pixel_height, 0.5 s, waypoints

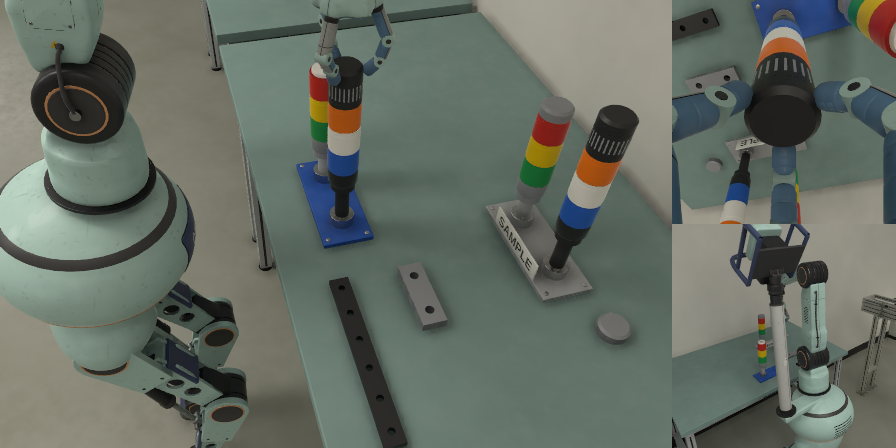R 19 478 759, 1 100 0, 51 0 86, 45, tips 0 -31 145, 25 15 145, -27 16 146. Base. Camera 804, 1 73 69, 100 -1 0

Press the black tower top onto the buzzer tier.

R358039363500490501520t500491501i510505501m492505500 B500500500
